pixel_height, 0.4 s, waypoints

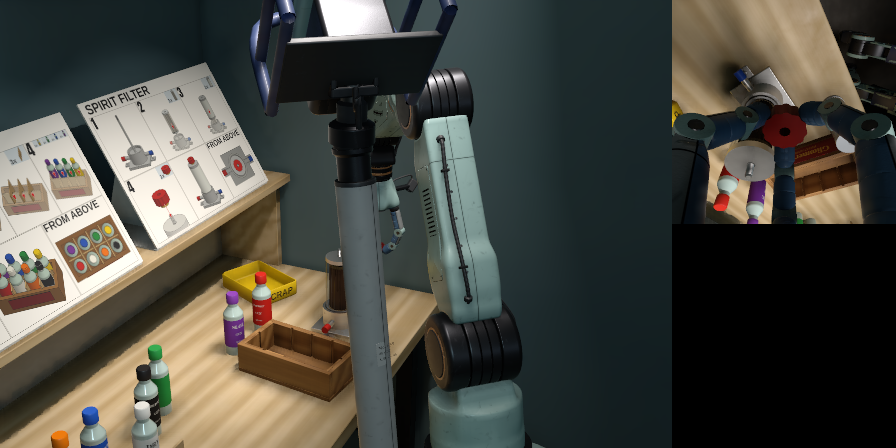R 79 688 1543, 0 100 -1, 6 -1 -100, 27, tips 0 -21 146, 19 11 146, -19 11 146. Base. Camera 871, 0 38 92, 100 1 0

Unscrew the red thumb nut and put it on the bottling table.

R390290077500519499485t500520490i478486487m523488487 B500500500
